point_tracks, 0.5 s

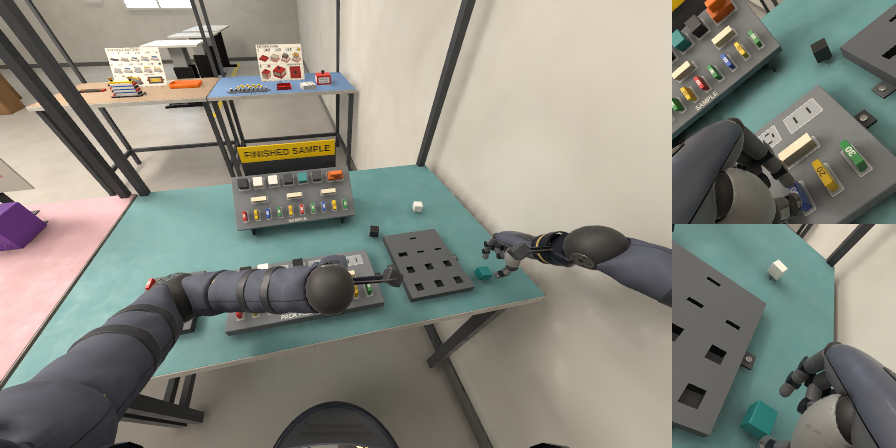R 404 103 579, 0 71 71, -6 -71 71, 25, tips 15 19 124, 15 75 125, 7 43 74, -10 40 66, -22 39 60. L 13 154 542, 8 69 71, 9 71 -70, 0, tips 15 -36 124, 16 -57 126, 6 -44 74, -10 -40 66, -22 -39 59. Base. Head 0 45. Camera 554, 0 -71 -71
0: (518.1, 231.4, 0.494)
1: (496.4, 270.5, 0.563)
2: (486.7, 255.9, 0.595)
3: (0.015, 0.019, 0.124)
4: (0.015, 0.075, 0.125)
5: (0.007, 0.043, 0.074)
6: (-0.010, 0.040, 0.066)
7: (-0.022, 0.039, 0.060)
10: (336.4, 257.7, 0.457)
11: (340.8, 290.4, 0.535)
12: (339.9, 282.9, 0.549)
13: (0.015, -0.036, 0.124)
14: (0.016, -0.057, 0.126)
15: (0.006, -0.044, 0.074)
16: (-0.010, -0.040, 0.066)
17: (-0.022, -0.039, 0.059)
base: (0.000, 0.000, 0.000)
head: (0.002, 0.786)

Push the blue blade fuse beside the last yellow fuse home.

0: (517.3, 230.9, 0.497)
1: (495.8, 270.0, 0.565)
2: (486.1, 255.5, 0.597)
4: (0.015, 0.074, 0.125)
5: (0.007, 0.044, 0.074)
7: (-0.021, 0.039, 0.060)
10: (339.7, 254.8, 0.454)
11: (342.9, 288.7, 0.532)
12: (342.0, 281.2, 0.546)
14: (0.016, -0.058, 0.126)
15: (0.006, -0.043, 0.075)
17: (-0.021, -0.039, 0.059)
